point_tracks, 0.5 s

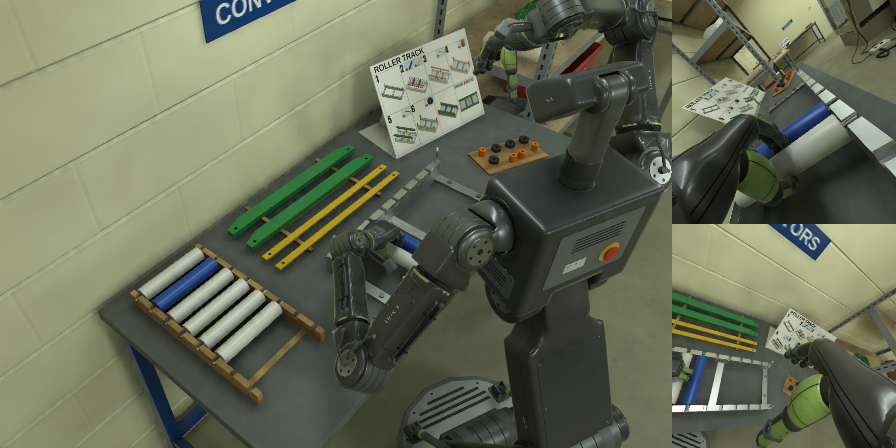R 333 -295 1213, 0 72 70, -43 -63 65, 96, tips 15 -12 123, 21 106 124, 4 106 125, -13 107 122, -28 104 102. L 141 69 1502, 22 47 86, -59 76 -27, 32, tips 15 -23 124, 24 -70 125, 6 -70 125, -10 -43 56, -22 -42 51. Base. Camera 1156, 0 -72 -70
0: (506.3, 26.5, 1.130)
1: (511.9, 94.9, 1.176)
2: (478.1, 68.6, 1.251)
3: (0.015, -0.012, 0.123)
4: (0.021, 0.106, 0.124)
5: (0.004, 0.106, 0.125)
6: (-0.013, 0.107, 0.122)
7: (-0.028, 0.104, 0.102)
10: (382.8, 228.4, 1.400)
11: (384.0, 257.7, 1.495)
12: (395.3, 242.1, 1.509)
13: (0.015, -0.023, 0.124)
14: (0.024, -0.070, 0.125)
15: (0.006, -0.070, 0.125)
16: (-0.010, -0.043, 0.056)
17: (-0.022, -0.042, 0.051)
base: (0.000, 0.000, 0.000)

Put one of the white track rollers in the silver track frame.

0: (506.1, 26.5, 1.130)
1: (511.7, 94.9, 1.176)
2: (478.0, 68.6, 1.251)
10: (382.7, 229.0, 1.402)
11: (385.5, 255.9, 1.500)
12: (393.6, 244.9, 1.510)
13: (0.017, -0.038, 0.121)
14: (0.023, -0.063, 0.124)
15: (0.006, -0.063, 0.123)
16: (-0.010, -0.042, 0.056)
17: (-0.021, -0.041, 0.052)
